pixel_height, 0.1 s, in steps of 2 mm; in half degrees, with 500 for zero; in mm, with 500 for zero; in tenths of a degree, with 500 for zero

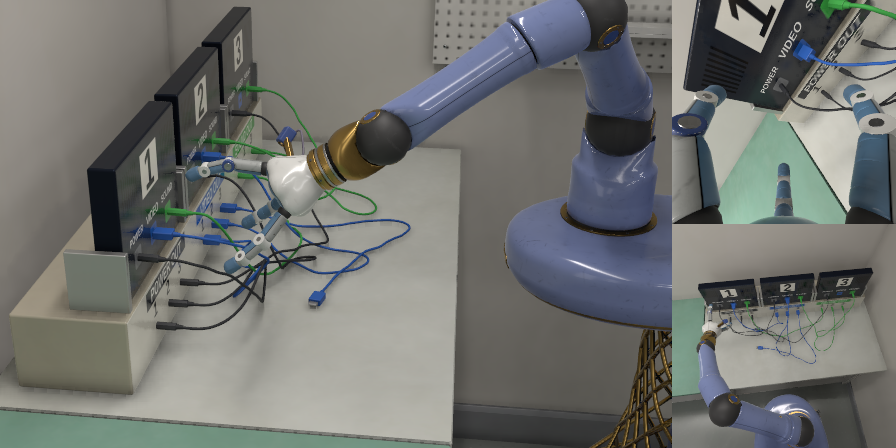R -148 607 1315, -85 52 8, 52 85 -4, 142, tips 0 -78 147, 69 40 147, -69 39 147. Base. Camera 1645, 0 42 91, 100 -1 0

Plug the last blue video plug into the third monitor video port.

R234220514502491494479t500511500i490494500m510495500
